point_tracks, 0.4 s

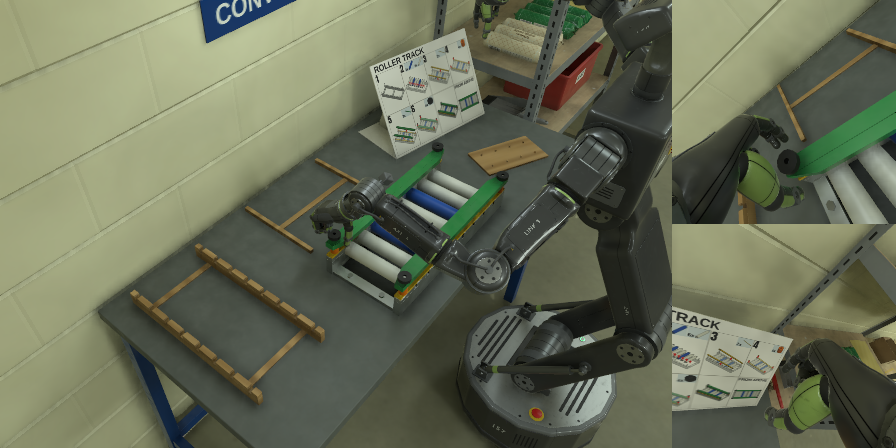R 437 -588 1757, 0 72 70, -19 -68 70, 34, tips 15 13 124, 15 81 126, 6 44 74, -10 40 66, -21 39 60. L -4 26 1443, 1 72 70, 78 44 -46, 64, tips 15 -9 125, 24 -88 125, 6 -87 125, -10 -41 61, -22 -40 55. Base. Camera 1156, 0 -72 -70
0: (487.1, -11.6, 1.673)
1: (483.2, 32.2, 1.738)
2: (476.7, 24.1, 1.776)
3: (0.015, 0.013, 0.124)
4: (0.015, 0.081, 0.126)
5: (0.006, 0.044, 0.074)
6: (-0.010, 0.040, 0.066)
7: (-0.021, 0.039, 0.060)
10: (333.0, 197.4, 1.360)
11: (346.6, 241.2, 1.424)
12: (320.5, 226.2, 1.462)
13: (0.015, -0.009, 0.125)
14: (0.024, -0.088, 0.125)
15: (0.006, -0.087, 0.125)
16: (-0.010, -0.041, 0.061)
17: (-0.022, -0.040, 0.055)
base: (0.000, 0.000, 0.000)

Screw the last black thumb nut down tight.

0: (487.0, -11.5, 1.674)
1: (483.1, 32.2, 1.738)
2: (476.6, 24.2, 1.776)
4: (0.015, 0.080, 0.126)
6: (-0.010, 0.040, 0.065)
10: (338.1, 196.6, 1.362)
11: (351.6, 240.5, 1.426)
12: (325.1, 225.4, 1.464)
13: (0.015, -0.007, 0.125)
14: (0.023, -0.086, 0.125)
16: (-0.010, -0.041, 0.065)
17: (-0.021, -0.039, 0.058)
